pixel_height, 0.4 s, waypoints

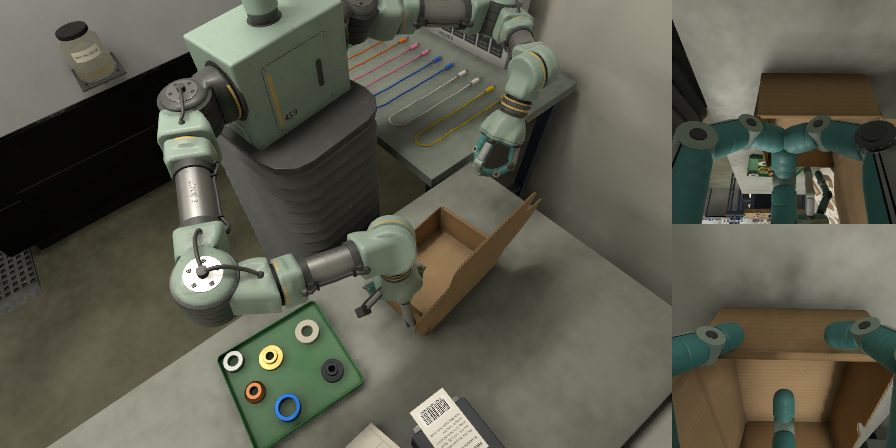R 44 776 366, 9 99 8, -24 -5 97, 64, tips 0 -40 142, 35 20 142, -35 20 142. L 254 720 640, -34 88 -33, 92 23 -33, 0, tips 0 7 132, 6 -3 133, -5 -3 133. Base. Camera 869, -9 80 59, 99 12 0

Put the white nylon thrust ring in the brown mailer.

R336312099492448505501t500500500i500500500m499500500 L480174148t500491493i487507489m514508489 B500500500
